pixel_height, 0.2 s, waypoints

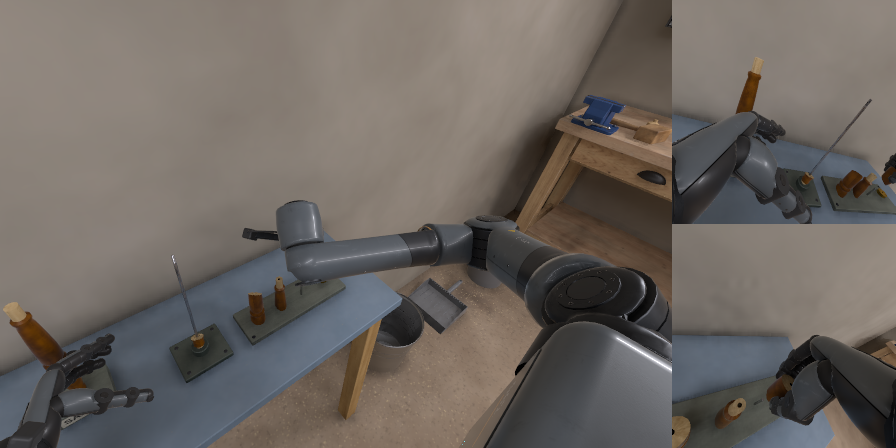R -32 548 536, 0 100 0, 14 0 99, 23, tips 17 24 123, 25 63 124, 6 64 124, -13 40 62. L -277 515 255, 53 51 68, 79 0 -61, 96, tips 17 13 122, 29 -106 123, 6 -107 125, -18 -107 121. Base. Camera 676, 5 63 78, 100 -9 0

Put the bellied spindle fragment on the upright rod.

R294253161500482500485t502519495i499491497m500491497r500500498 L121369161 B500500500
